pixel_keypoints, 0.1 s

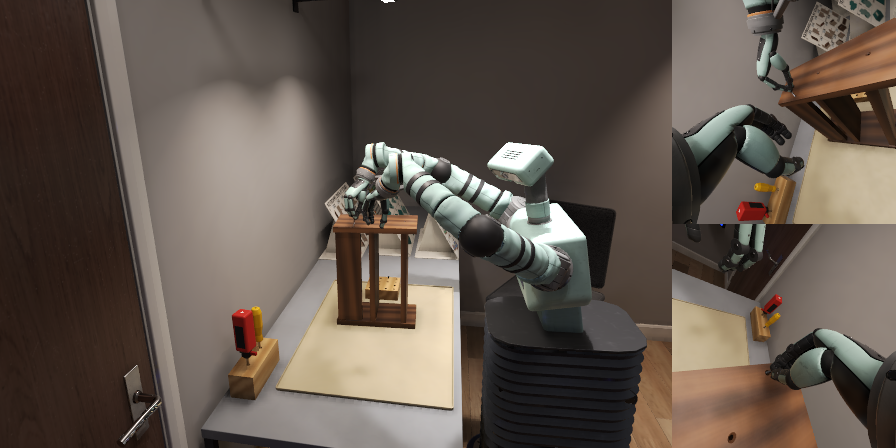R 61 -26 1514, 4 95 30, -84 19 -51, 0, tips 14 36 104, 20 42 105, 5 39 105. L 113 -4 1355, 0 94 35, 62 27 -74, 30, tips 13 -18 104, 18 -60 106, 3 -61 105. Base. Camera 821, -4 -95 -31

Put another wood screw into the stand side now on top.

R517432500t499502500i500499500m500500500 L540435500544499502534494498t500500500i500499500 B500500500
